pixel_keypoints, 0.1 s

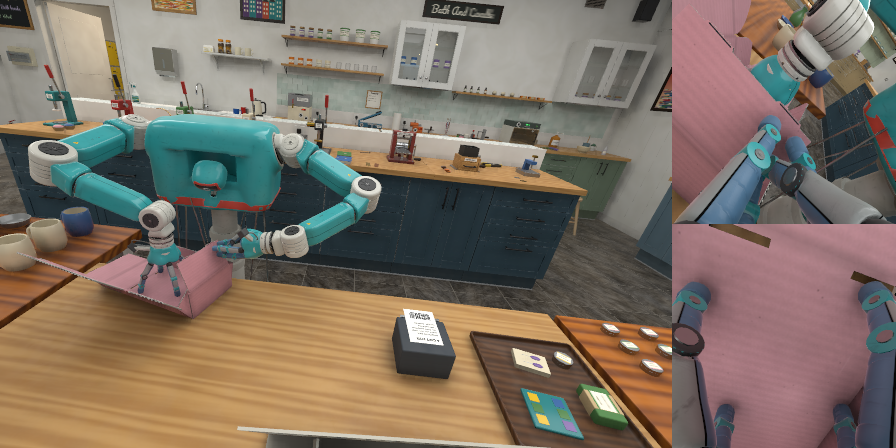R -504 171 904, -9 91 41, 71 -23 66, 126, tips 0 -73 123, 73 0 123, 0 72 123, -73 0 123. L -323 61 843, -99 7 14, -12 -91 -39, 0, tips 0 -20 113, 13 0 130, 0 -25 132, -11 0 129. Base. Camera 1387, 9 -91 -41

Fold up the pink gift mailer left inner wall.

R328533505306598505358572505t500502500i499500500m500502499r500500500 L425527501383524498386538502t500497498i505500501m500508499r494500502 B500500500
